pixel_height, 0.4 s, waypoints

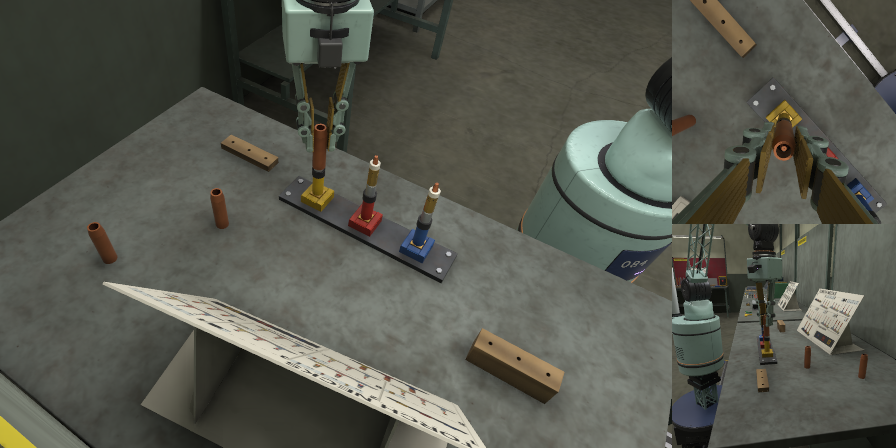R 5 525 644, 0 100 0, 99 0 14, 24. Base. Camera 699, 5 76 65, 100 -6 0

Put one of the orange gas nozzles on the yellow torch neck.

R319141160500500500476 B500500500
